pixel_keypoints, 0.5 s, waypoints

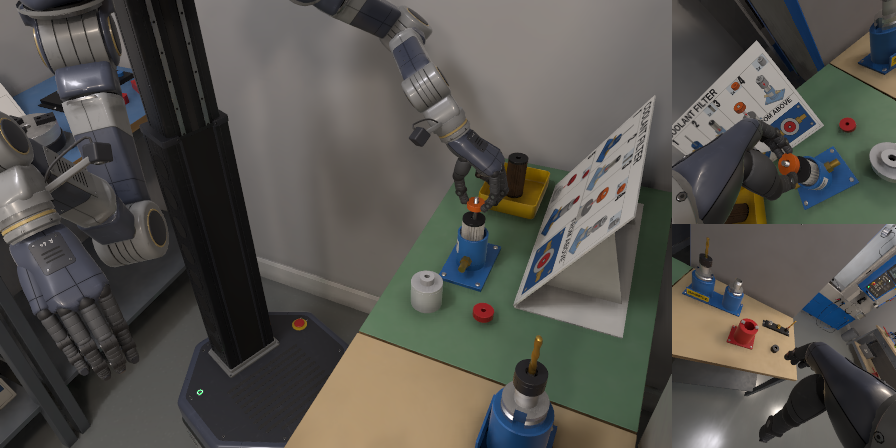R -274 124 688, 7 77 63, 65 44 -62, 96, tips 15 -12 123, 21 106 124, 4 106 125, -13 107 122, -28 104 102. L 267 -44 1096, 7 78 63, -88 -25 40, 26, tips 15 -24 124, 24 -64 125, 6 -66 126, -10 -43 56, -22 -42 51. Base. Camera 838, -7 -78 -63

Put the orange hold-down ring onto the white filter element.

R234544500252616500291696500 L643392508630469505646475510t501483496i499508498m500509497r500500500l500500500 B500500500
